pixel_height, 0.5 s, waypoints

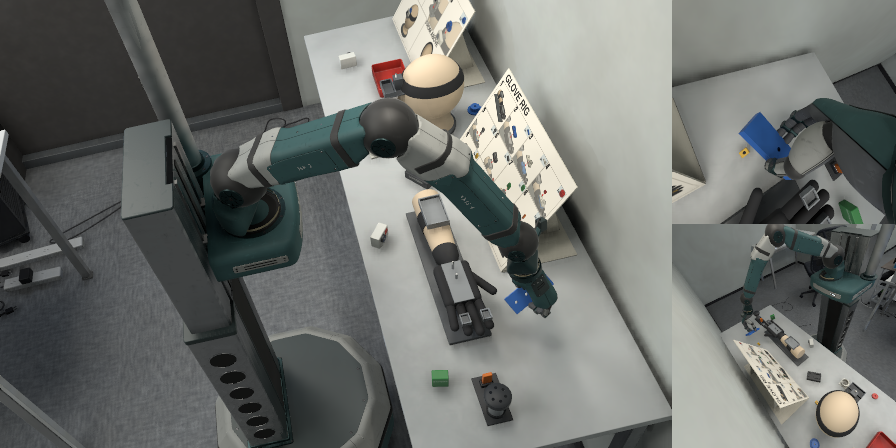R 256 1270 784, -16 88 45, 58 45 -68, 36, tips 15 20 124, 23 71 125, 6 71 126. Base. Camera 1383, -10 78 62, 99 13 0

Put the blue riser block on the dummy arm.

R507281140513576531485t502527493i499486497m500487496 B500500500
